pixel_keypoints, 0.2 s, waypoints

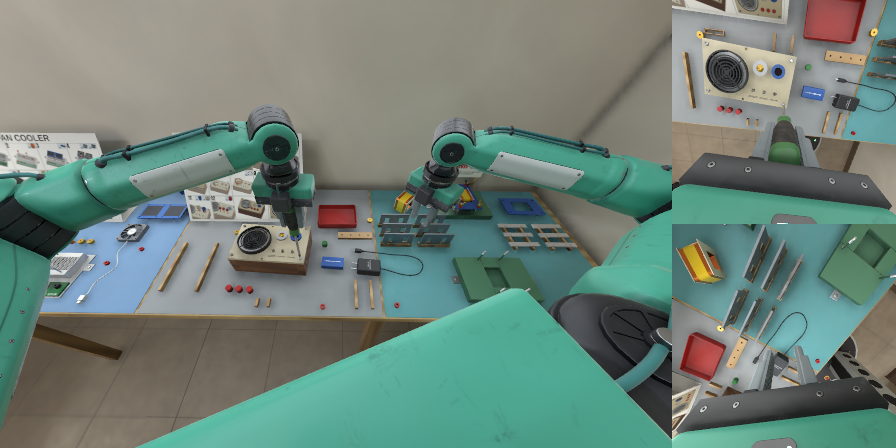R 222 -17 583, 0 66 75, 64 58 -51, 30. L -100 -6 512, 0 64 77, 100 6 -5, 29. Base. Head -20 49. Camera 616, 0 -66 -75

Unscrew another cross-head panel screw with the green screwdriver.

R599433501 L446432499459497494452492504 B500500500 E500500
